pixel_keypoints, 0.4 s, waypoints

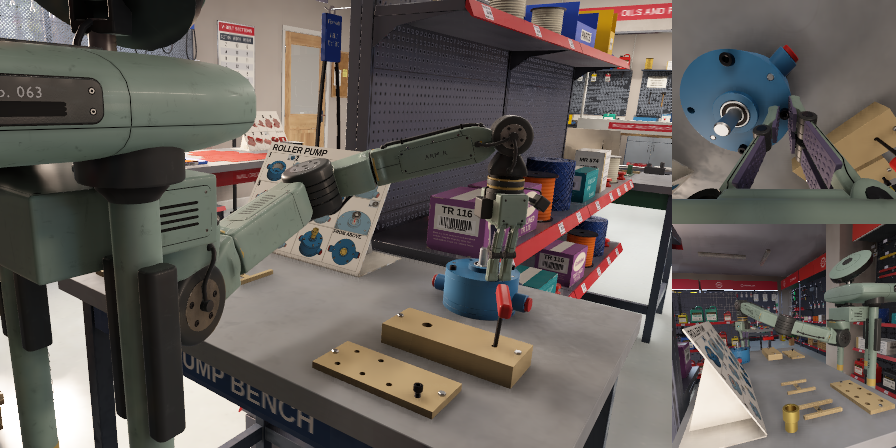R 295 84 968, -3 97 24, 14 24 -96, 10. Base. Camera 399, 3 -97 -24

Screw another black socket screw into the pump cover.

R665471499652560506662571492 B500500500
